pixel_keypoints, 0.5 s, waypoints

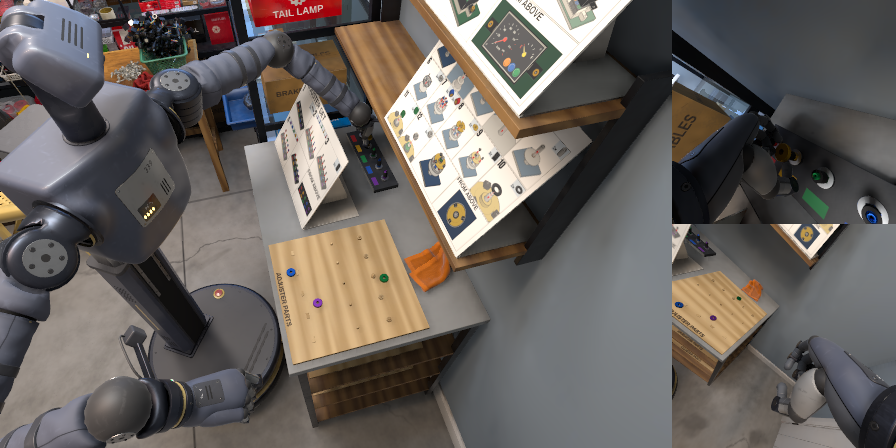R -172 294 690, 1 58 81, 93 -31 22, 11, tips 17 28 107, 17 66 108, 6 43 74, -10 40 66, -21 39 60. L 115 -306 1489, 1 58 81, -26 78 -56, 20, tips 17 -23 106, 17 -71 108, 6 -44 74, -10 -40 66, -21 -39 59. Base. Camera 1082, -1 -58 -81

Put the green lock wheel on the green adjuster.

R380731500387766499407753501t500500500i500500500m500500499r500500500l500500499 L535324483531371483535357487t500501501i500499500m500500500r500500500l500500500 B500500500
